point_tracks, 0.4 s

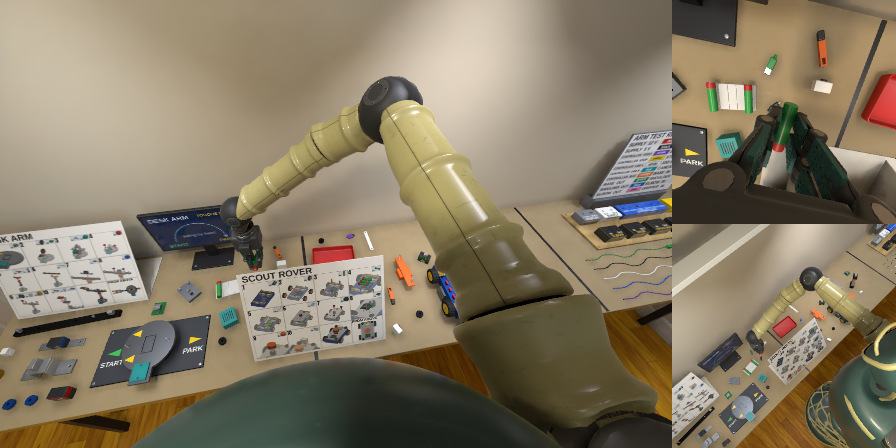R -275 121 910, 0 67 74, 100 -5 5, 17. Base. Camera 1674, 0 -67 -74
0: (245.9, 236.2, 0.821)
1: (249.0, 258.7, 0.909)
2: (260.0, 258.1, 0.911)
base: (0.000, 0.000, 0.000)

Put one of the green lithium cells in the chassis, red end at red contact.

0: (285.1, 225.5, 0.846)
1: (287.2, 247.8, 0.936)
2: (292.7, 248.6, 0.934)
